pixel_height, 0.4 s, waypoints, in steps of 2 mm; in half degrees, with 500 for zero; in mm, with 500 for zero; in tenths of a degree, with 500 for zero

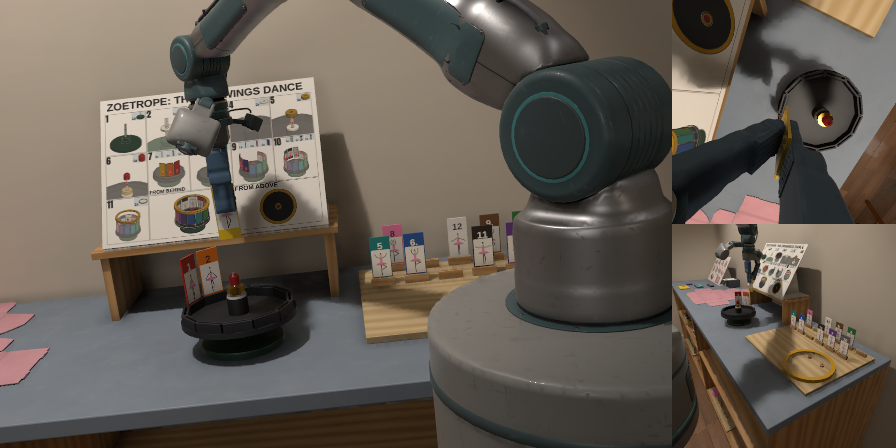R -217 252 1267, 2 100 0, 10 -1 -99, 2. Base. Camera 1213, -3 23 97, 99 11 0

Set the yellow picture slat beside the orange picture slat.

R230245444500500501498 B501501501
